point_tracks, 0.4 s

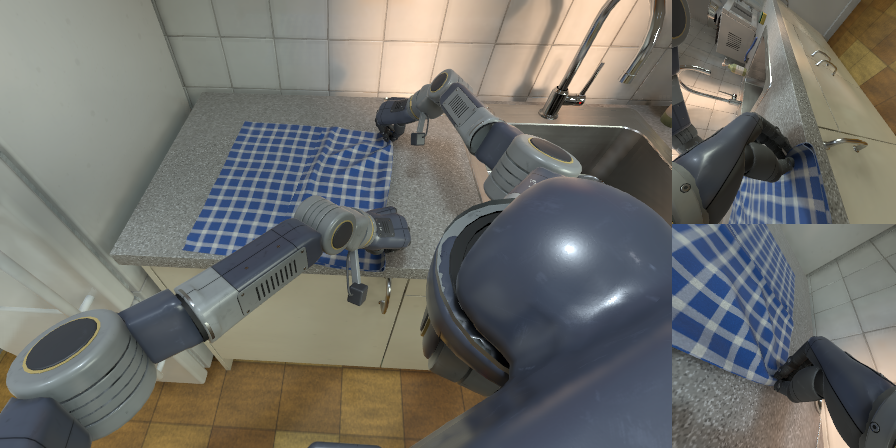R 141 -231 908, 10 30 95, -92 -35 20, 0, tips 14 38 125, 21 50 126, 4 48 125, -12 48 122, -27 50 110. L 92 46 682, -3 26 97, -98 19 -8, 1, tips 15 -37 124, 21 -55 125, 4 -50 125, -12 -50 122, -28 -51 110. Camera 574, 0 -63 -77
0: (390.9, 107.8, 0.794)
1: (391.8, 136.8, 0.906)
2: (384.7, 134.6, 0.910)
3: (0.014, 0.038, 0.125)
4: (0.021, 0.050, 0.126)
5: (0.004, 0.048, 0.125)
6: (-0.012, 0.048, 0.122)
7: (-0.027, 0.050, 0.110)
10: (392.9, 232.5, 0.566)
11: (376.2, 247.4, 0.681)
12: (386.3, 245.3, 0.683)
13: (0.015, -0.037, 0.124)
14: (0.021, -0.055, 0.125)
15: (0.004, -0.050, 0.125)
16: (-0.012, -0.050, 0.122)
17: (-0.028, -0.051, 0.110)

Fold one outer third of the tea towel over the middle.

0: (392.6, 106.4, 0.791)
1: (393.4, 135.7, 0.903)
2: (386.2, 133.5, 0.907)
3: (0.019, 0.076, 0.105)
4: (0.018, 0.029, 0.115)
5: (0.005, 0.041, 0.120)
6: (-0.012, 0.047, 0.122)
7: (-0.027, 0.049, 0.110)
10: (395.5, 230.5, 0.562)
11: (378.5, 245.8, 0.677)
12: (388.2, 243.8, 0.679)
13: (0.015, -0.045, 0.125)
14: (0.021, -0.048, 0.125)
15: (0.004, -0.047, 0.125)
16: (-0.012, -0.048, 0.122)
17: (-0.028, -0.049, 0.109)
